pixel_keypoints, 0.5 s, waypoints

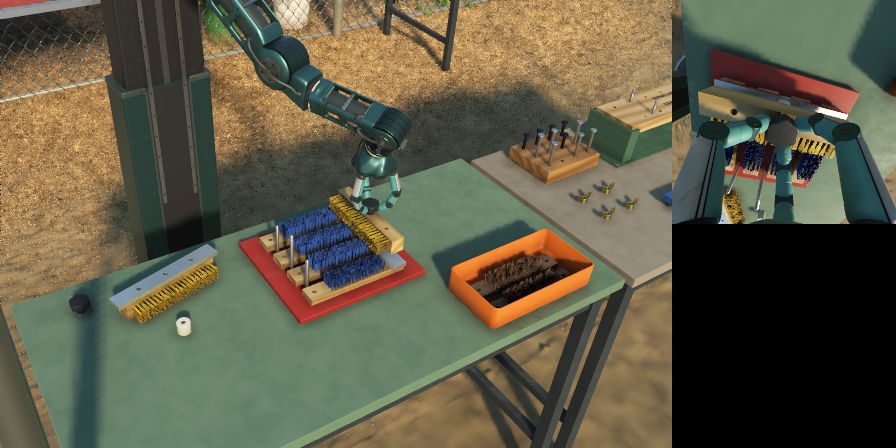R 78 -45 1572, -4 79 61, 30 59 -75, 32, tips 0 -27 151, 20 11 151, -21 12 150. Base. Camera 1044, 4 -79 -61

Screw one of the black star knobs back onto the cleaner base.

R538399500539463495528473505t500519492i476485485m522487488
